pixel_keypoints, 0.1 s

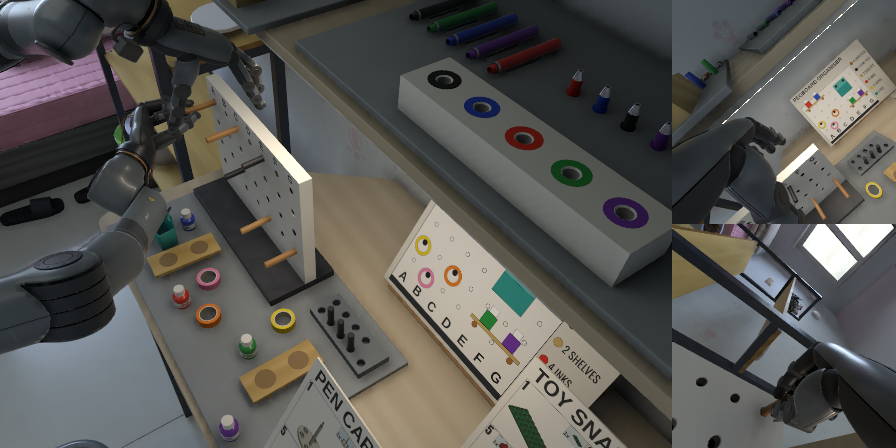R -281 -212 1139, 82 -46 35, -58 -70 43, 4, tips 17 36 124, 24 55 124, 6 59 125, -14 43 56. L -166 -162 827, 0 69 73, -90 32 -30, 96, tips 17 13 122, 29 -106 123, 6 -107 125, -18 -107 121. Camera 921, 0 -69 -73

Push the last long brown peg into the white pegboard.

R295372501357341500350326502t500497500i500503500m500502500r500500500 L368205500341341500420309500
